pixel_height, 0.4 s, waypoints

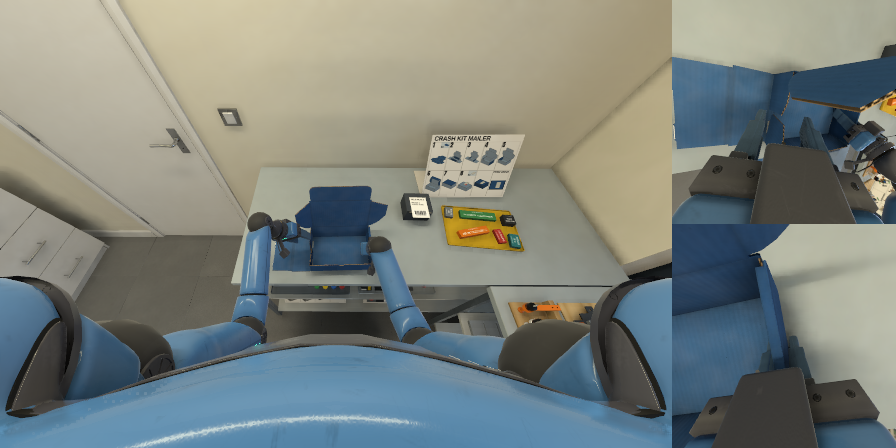R 144 885 425, -1 92 40, 100 0 2, 17. L -136 784 428, 45 86 25, 88 -47 1, 50. Base. Head 0 58. Camera 907, 0 85 53, 100 0 0

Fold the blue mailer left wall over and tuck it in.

R368248014510500500500 L301236121500500500500 B500500500
